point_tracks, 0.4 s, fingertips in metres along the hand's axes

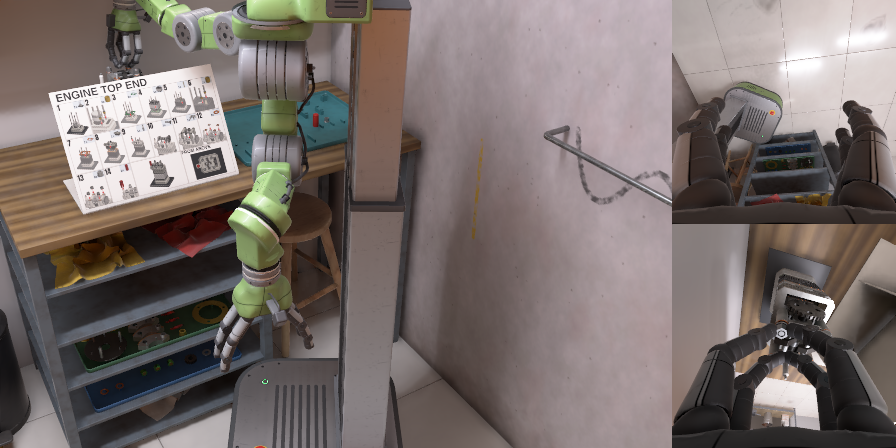R -592 -449 2063, -13 90 42, 78 36 -52, 7, tips 18 -14 145, 18 10 146, -18 5 145, -18 -5 146. L -122 208 1255, -3 84 54, -92 20 -35, 126, tips 18 74 147, 18 -74 147, -18 -74 147, -18 74 147. Base. Camera 1782, 2 -84 -54
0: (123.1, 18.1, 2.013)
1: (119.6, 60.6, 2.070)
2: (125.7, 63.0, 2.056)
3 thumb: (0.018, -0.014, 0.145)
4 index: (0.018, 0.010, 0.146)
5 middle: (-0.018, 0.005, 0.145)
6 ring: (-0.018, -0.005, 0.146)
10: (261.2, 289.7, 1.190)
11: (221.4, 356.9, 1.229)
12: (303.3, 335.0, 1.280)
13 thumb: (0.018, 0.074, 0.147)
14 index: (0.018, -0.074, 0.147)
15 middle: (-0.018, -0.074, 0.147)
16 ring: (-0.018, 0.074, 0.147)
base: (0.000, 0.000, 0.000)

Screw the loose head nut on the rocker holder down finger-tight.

0: (123.5, 18.6, 2.010)
1: (122.2, 58.9, 2.082)
2: (120.7, 61.5, 2.065)
3 thumb: (0.018, 0.011, 0.132)
4 index: (0.018, -0.027, 0.122)
5 middle: (-0.018, -0.029, 0.121)
6 ring: (-0.018, 0.030, 0.121)
10: (261.1, 290.0, 1.189)
11: (221.3, 357.2, 1.229)
12: (303.2, 335.3, 1.280)
